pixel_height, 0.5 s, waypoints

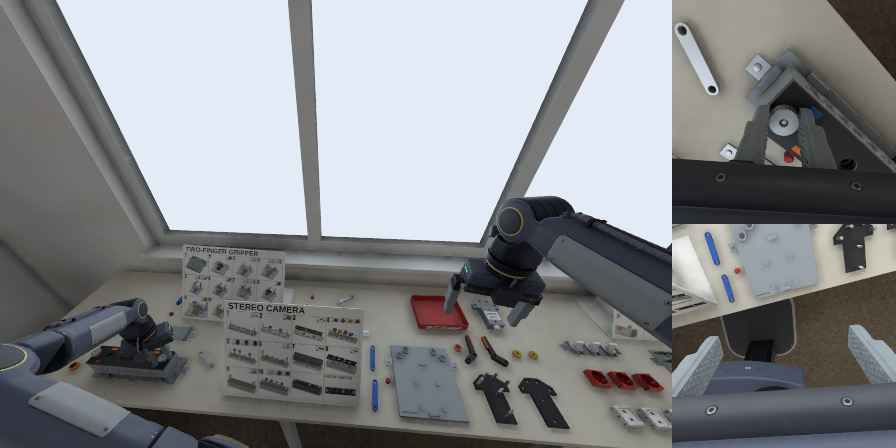R 293 401 281, 0 100 0, 97 0 -24, 110. L -548 741 358, 0 100 0, -83 0 -55, 24. Base. Camera 829, 0 55 83, 100 0 0

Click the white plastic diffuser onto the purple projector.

R479312429 L159352112500500500512
